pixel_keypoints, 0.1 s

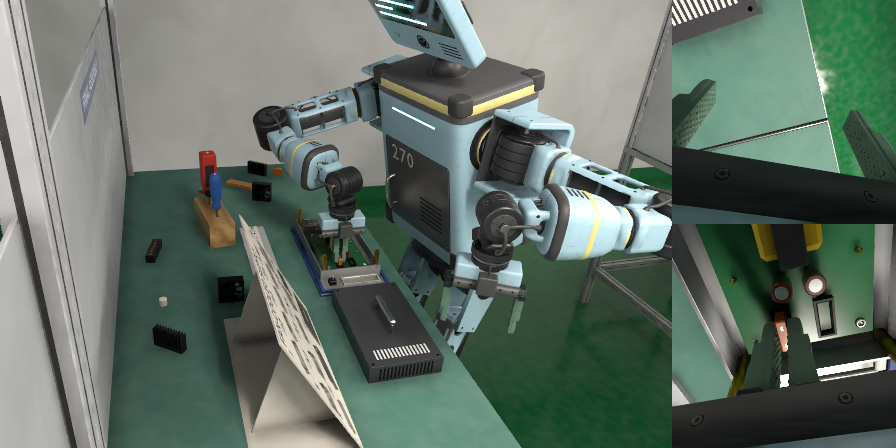R 8 84 1476, -5 89 46, 96 -9 28, 8. L 259 173 1042, -6 89 45, 97 16 -19, 110. Base. Camera 806, 6 -88 -46

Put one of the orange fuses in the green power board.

R505487501494550500510547502 L651556500
